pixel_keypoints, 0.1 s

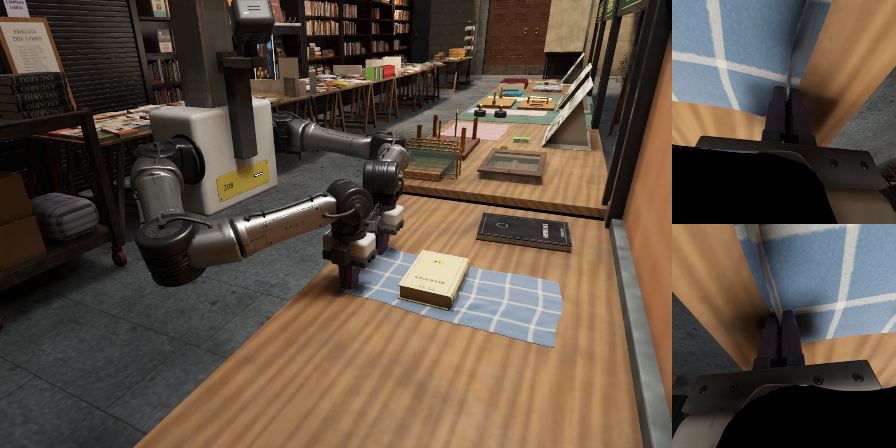R 28 115 883, 3 92 40, 88 17 -44, 3. L 104 54 1015, 3 91 40, -88 -17 44, 4. Camera 472, -3 -92 -40

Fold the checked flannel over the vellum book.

R512504501510583499517585502 L545463501538532502549536499
